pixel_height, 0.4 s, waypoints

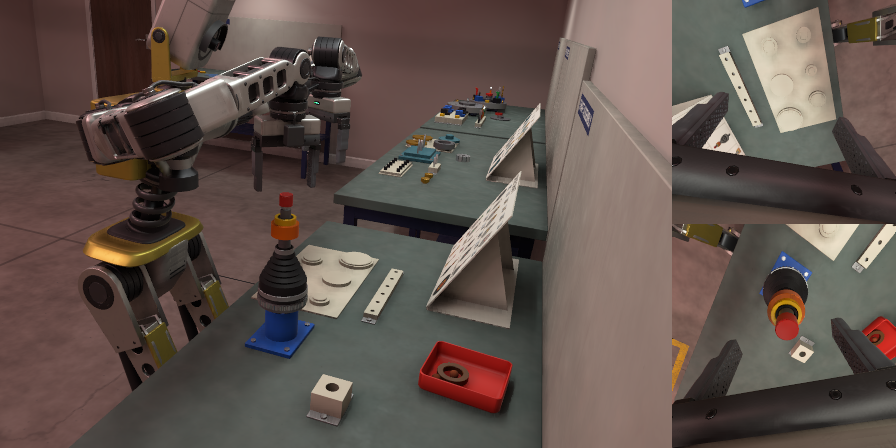R -75 294 981, 0 100 0, 90 0 43, 94. L -10 280 1190, 0 100 0, -65 0 76, 110. Base. Camera 632, 2 35 94, 100 -7 0

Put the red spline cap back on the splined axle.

R260168375500500500516 L322150352 B500500500
